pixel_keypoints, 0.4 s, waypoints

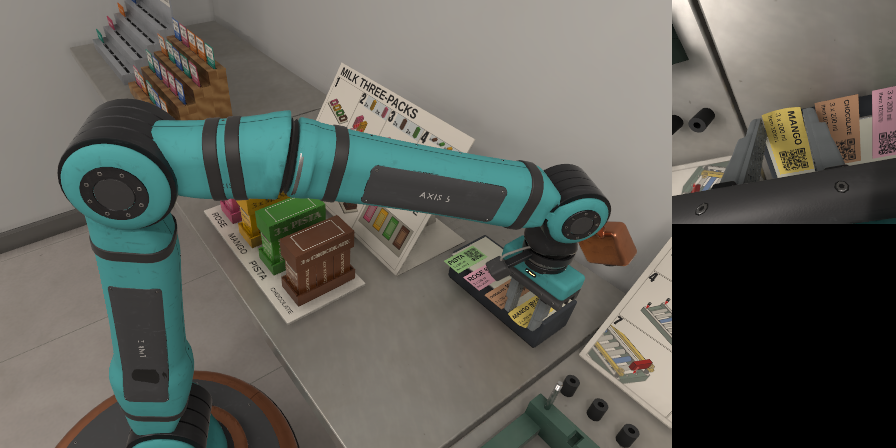R 304 144 778, 0 76 65, -56 -53 63, 37. Base. Camera 694, 0 -77 -64

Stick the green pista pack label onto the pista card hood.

R707545492702644490671607495 B500499500
